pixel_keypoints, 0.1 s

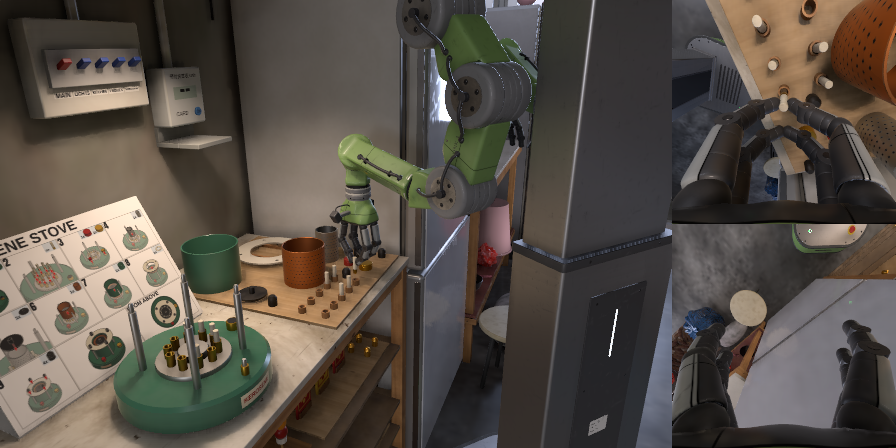R 482 -235 1448, 4 94 32, -91 17 -37, 126, tips 18 -74 147, 18 74 147, -18 74 147, -18 -74 147. L 58 79 1185, 4 94 33, -71 -20 68, 5, tips 18 9 147, 18 -11 147, -18 -6 146, -18 6 146. Base. Camera 542, -4 -94 -33

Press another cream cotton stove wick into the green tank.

R662320500678377500640385500 L521477500520546498525548502t500490495i500514493m500511495r500489495 B500500500
